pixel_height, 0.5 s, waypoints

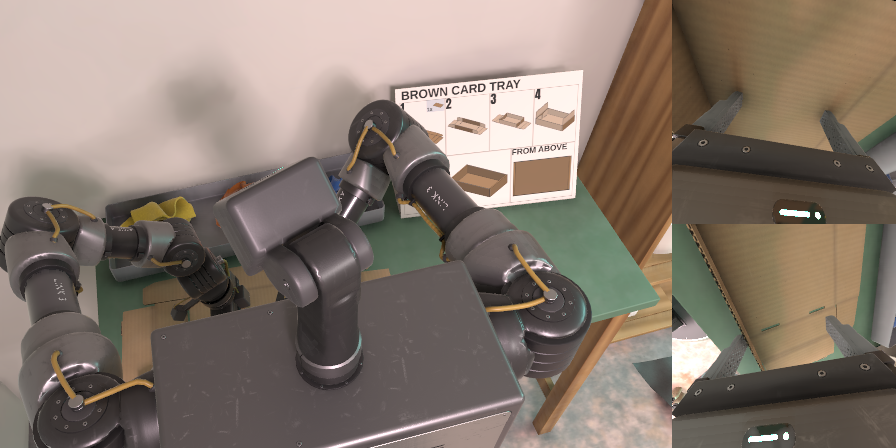R -36 1124 636, -5 94 32, -16 -33 93, 110. L -214 1187 659, 26 97 4, -16 0 99, 109. Base. Camera 1203, -2 79 61, 100 2 0

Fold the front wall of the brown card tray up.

R329318082501500501500 L243324009499501500501 B500500500
